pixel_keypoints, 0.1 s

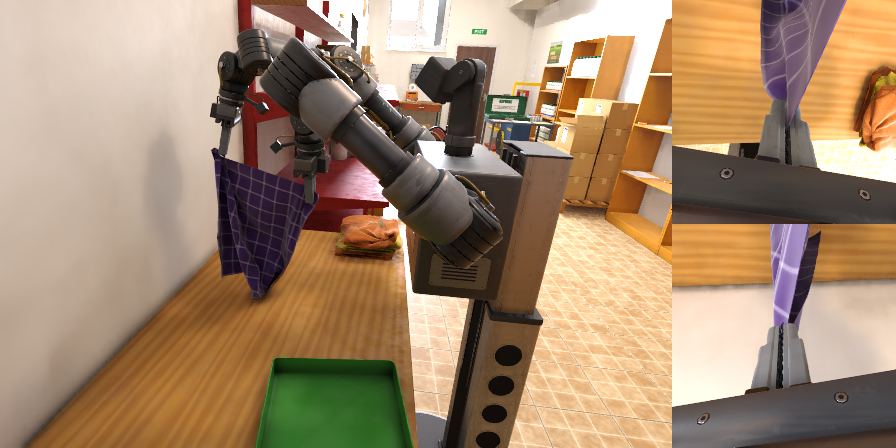R -302 -199 1074, -26 91 32, 9 35 -93, 2. L -67 -69 1036, -3 87 49, 28 -46 84, 2. Base. Camera 1414, 4 -93 -36

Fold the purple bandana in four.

R397319507390386504389387511 L477373484482437489477445483 B500500500
